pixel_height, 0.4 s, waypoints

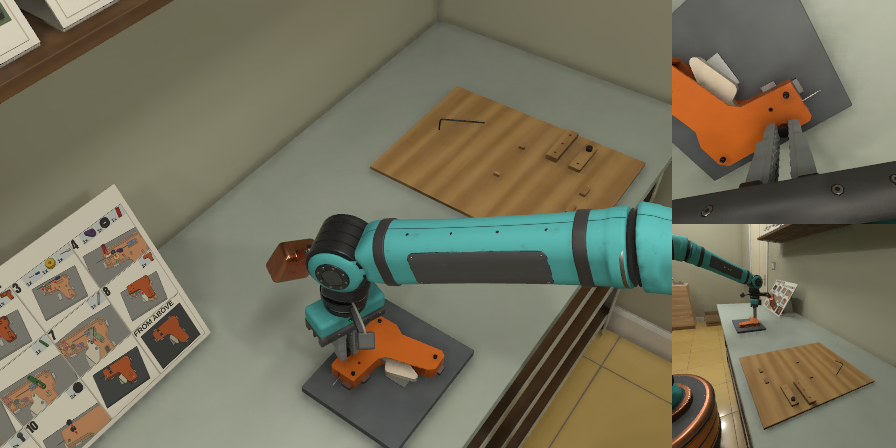R -19 1000 682, 0 100 0, -85 0 -53, 11. Camera 1060, -3 73 69, 100 4 0

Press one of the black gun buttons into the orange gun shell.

R346349055500500500497
